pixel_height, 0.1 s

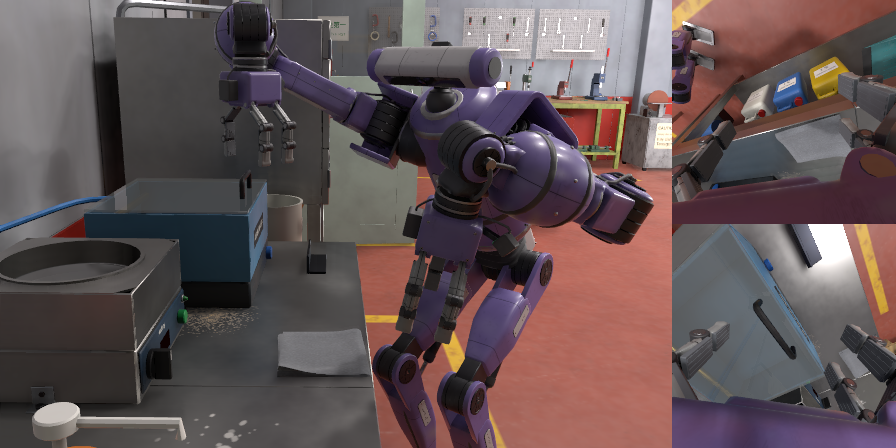R -157 184 1177, 0 100 0, 71 0 -70, 128. L 137 353 853, -16 97 17, -22 13 -97, 128. Camera 425, 0 25 97, 100 -1 0

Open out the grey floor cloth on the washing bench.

R251159241 L408304078495517498500
